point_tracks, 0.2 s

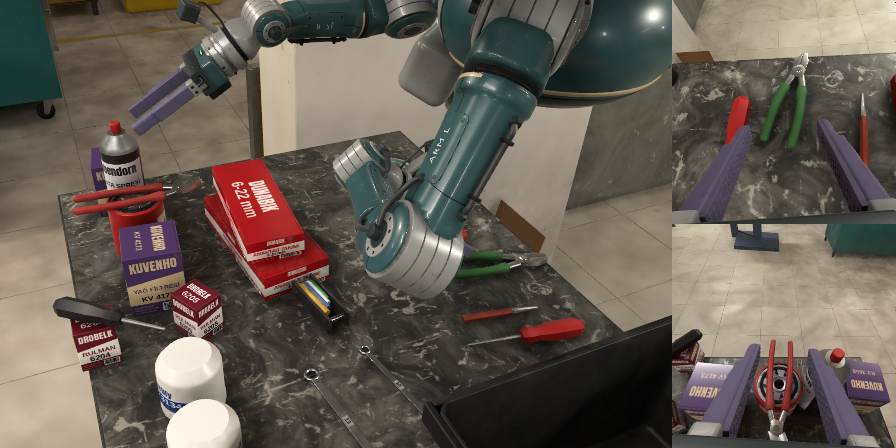R -283 -154 956, -81 58 9, -31 -55 77, 48. L 171 18 1003, 61 39 69, 47 52 -71, 67. Camera 669, 2 -82 -57
0: (204.9, 66.0, 0.945)
1: (141.3, 126.5, 0.930)
2: (137.3, 106.5, 0.982)
10: (405.6, 201.6, 0.920)
11: (465.5, 250.4, 0.972)
12: (431.6, 219.7, 1.034)

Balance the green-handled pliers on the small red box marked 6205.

0: (205.0, 66.0, 0.945)
1: (141.4, 126.5, 0.930)
2: (137.4, 106.6, 0.982)
10: (415.6, 191.2, 0.946)
11: (472.9, 247.6, 0.984)
12: (447.3, 215.7, 1.051)
